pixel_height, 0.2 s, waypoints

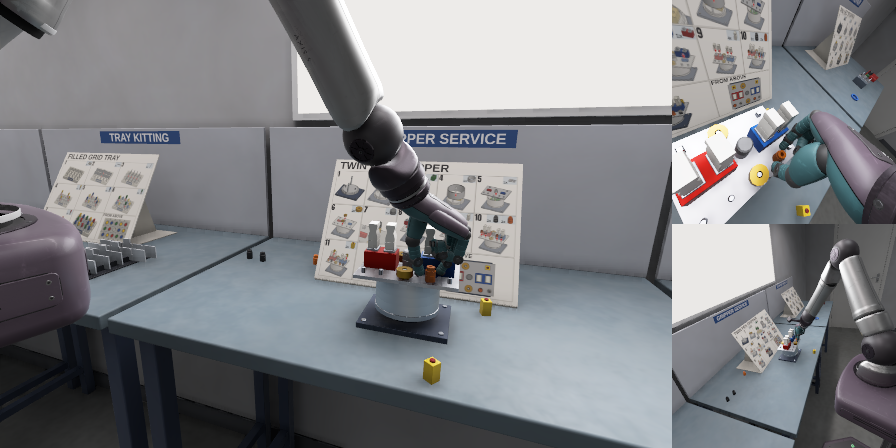R 151 194 528, -3 98 17, 99 0 15, 10, tips 15 29 125, 15 65 126, 7 43 72, -10 40 65, -21 39 59. Base. Camera 311, 0 23 97, 100 -1 0

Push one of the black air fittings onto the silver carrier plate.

R427246150500500500501t500499500i500500500m499500501r500500500l500500501 B500500500
